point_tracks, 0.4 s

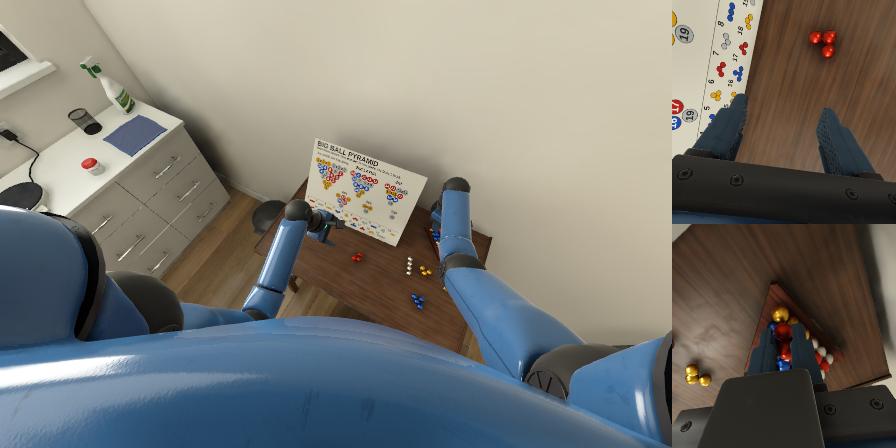R 394 10 948, 9 53 84, 75 -60 29, 17. L -5 33 872, 44 29 85, -36 92 -13, 68. Base. Head 9 62. Camera 903, 0 -47 -88
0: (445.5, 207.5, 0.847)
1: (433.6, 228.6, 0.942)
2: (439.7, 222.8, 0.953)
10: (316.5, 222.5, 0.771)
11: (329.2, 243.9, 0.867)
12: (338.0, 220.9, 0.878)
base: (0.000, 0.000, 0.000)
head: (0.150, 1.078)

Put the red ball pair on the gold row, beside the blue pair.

0: (445.7, 208.3, 0.848)
1: (432.6, 230.5, 0.942)
2: (441.1, 222.3, 0.957)
10: (316.5, 222.5, 0.771)
11: (329.1, 243.9, 0.867)
12: (338.0, 220.9, 0.878)
